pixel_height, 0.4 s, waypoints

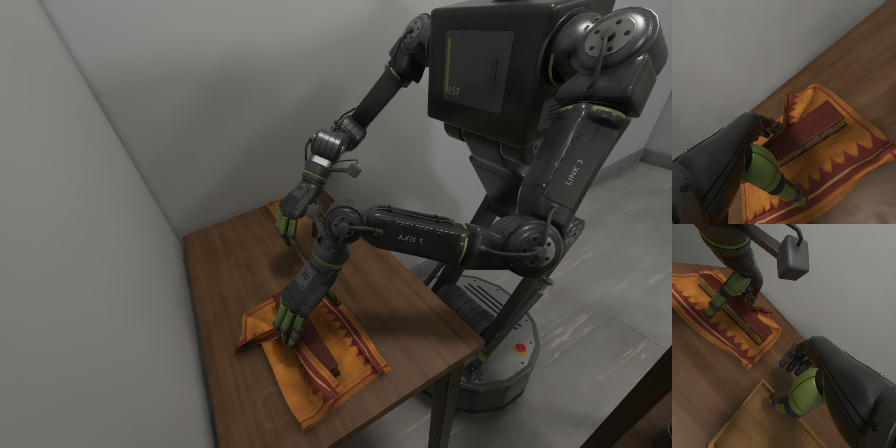R -141 464 577, -9 99 -9, -71 -13 -69, 42, tips 15 18 124, 21 75 125, 4 75 125, -13 75 121, -27 77 109. L -123 506 383, 2 100 1, 87 -3 49, 96, tips 15 12 123, 21 -105 124, 4 -106 125, -12 -106 122, -28 -102 103. Base. Camera 549, -8 60 80, 99 14 0

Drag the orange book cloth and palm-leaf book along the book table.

R297246082502449498501t500500500i500500500m500500500r500500500l500500500 L312317035492500514500t500500500i500499500m500500500r500499500l499497498
